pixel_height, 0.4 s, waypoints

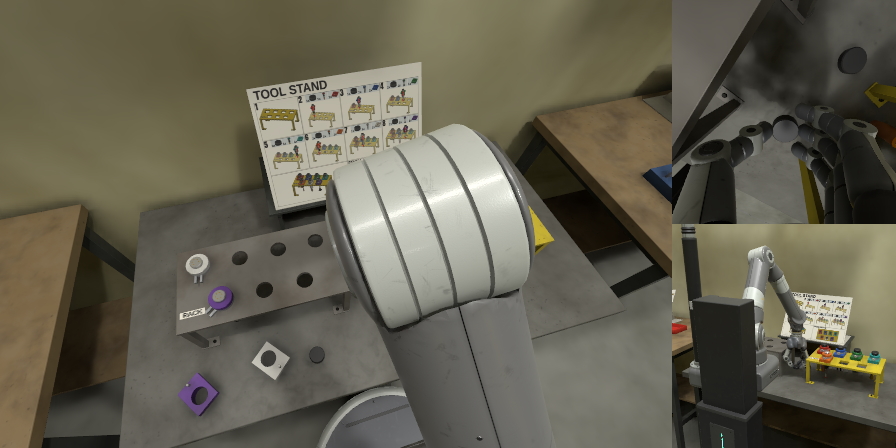R 90 764 330, 0 100 0, 61 0 79, 33, tips 0 -27 175, 30 22 177, 0 29 178, -30 22 177. Base. Camera 839, 0 84 54, 100 0 0

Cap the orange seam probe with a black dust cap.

R369274081500472500485t500506498i500500500m500492498r500500500 B500500500
